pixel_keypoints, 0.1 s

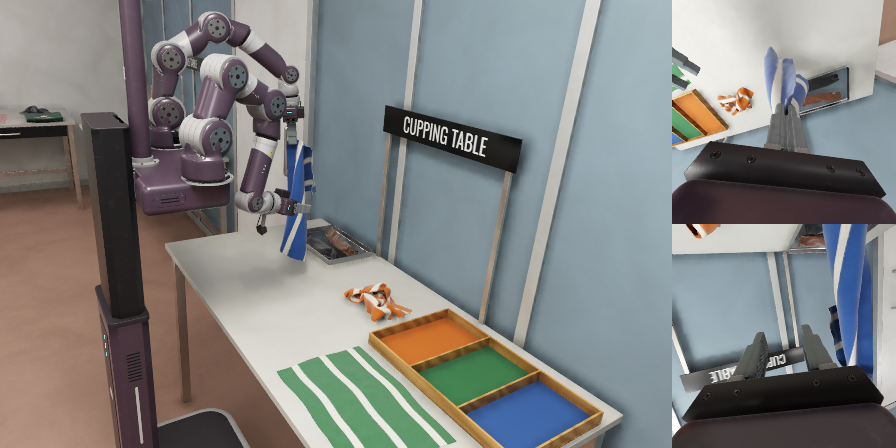R -113 -54 1622, 59 5 80, -77 -25 59, 48. L -151 -291 1773, 4 91 40, -2 -40 92, 3. Base. Camera 885, 6 -93 -36

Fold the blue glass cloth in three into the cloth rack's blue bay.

R438468502472476502456469502 L454322500456373503456376497
